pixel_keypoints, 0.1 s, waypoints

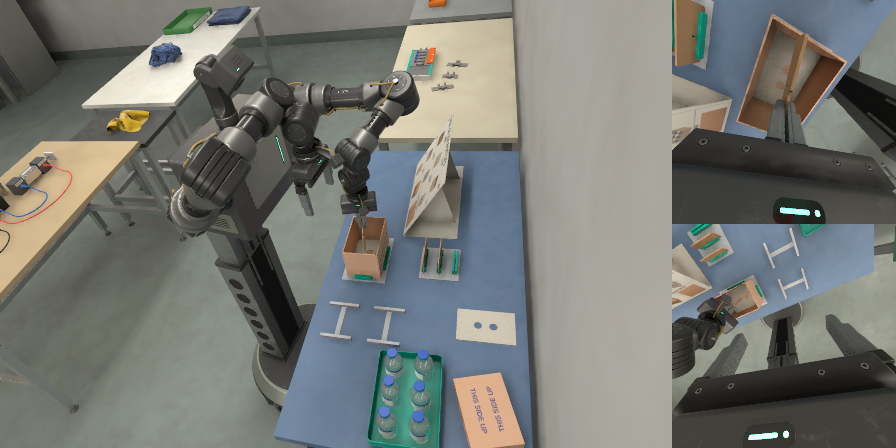R -41 -72 1131, 17 71 69, -40 69 -61, 110. L 88 1 1498, 17 71 69, -99 11 13, 2. Base. Camera 1222, -17 -71 -69

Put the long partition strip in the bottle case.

R473398500 L523474520525512519529512519
